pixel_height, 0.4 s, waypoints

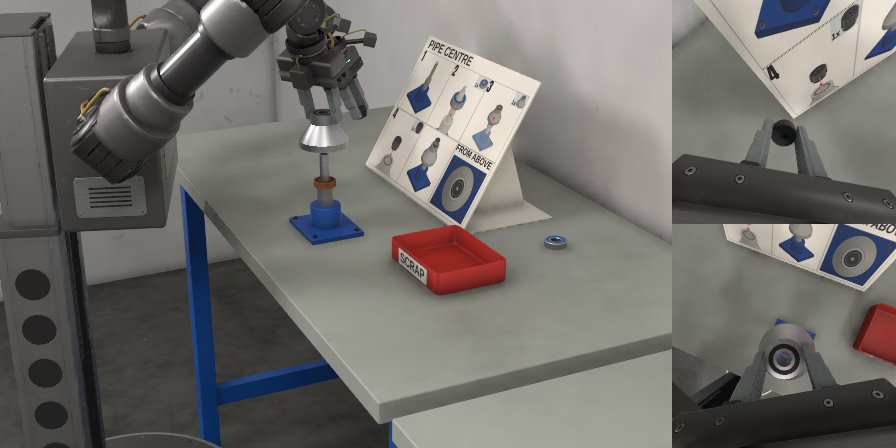R -33 534 1809, 17 94 28, 84 1 -54, 45. L 35 630 2159, 39 92 5, -39 21 -90, 28. Base. Camera 754, -1 38 92, 100 2 0

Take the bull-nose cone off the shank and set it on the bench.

R306095238501501499490 L357108125500500500491 B500500500
